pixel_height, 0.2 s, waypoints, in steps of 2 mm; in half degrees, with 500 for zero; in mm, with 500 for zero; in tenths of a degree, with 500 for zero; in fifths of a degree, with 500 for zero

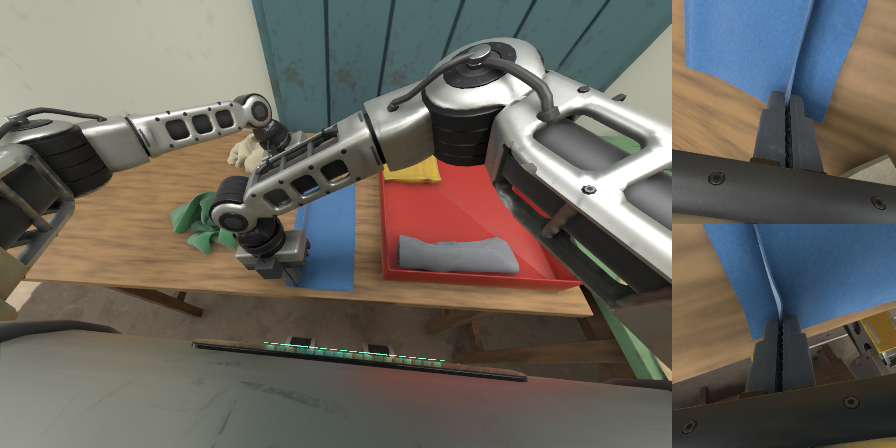R -84 444 152, 23 96 -15, 97 -24 -4, 2. L -70 444 422, 47 88 -2, -88 47 5, 2. Base. Head 5 58. Camera 1269, 0 85 53, 100 0 0

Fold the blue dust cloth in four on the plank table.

R294276412500500500501 L309178412500500500499 B500500500
